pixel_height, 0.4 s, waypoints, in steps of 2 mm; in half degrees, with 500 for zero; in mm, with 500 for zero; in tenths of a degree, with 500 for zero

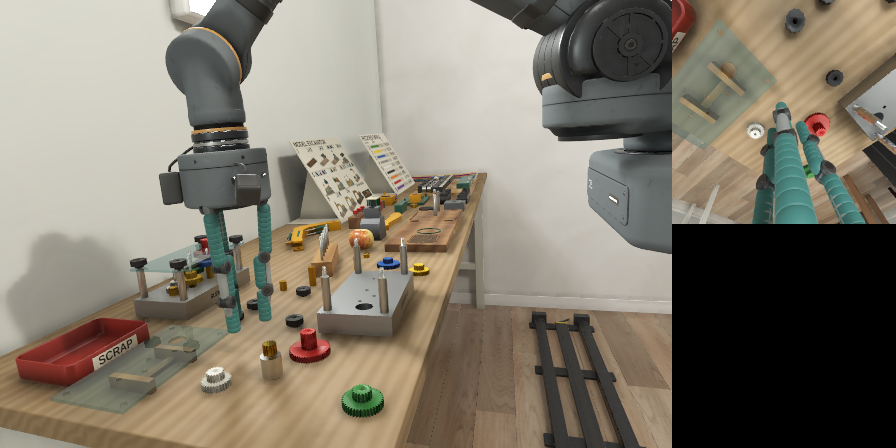R -131 202 519, 0 100 0, 34 0 94, 34. Base. Camera 1062, -2 19 98, 100 8 0

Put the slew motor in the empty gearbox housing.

R270328431501499500500
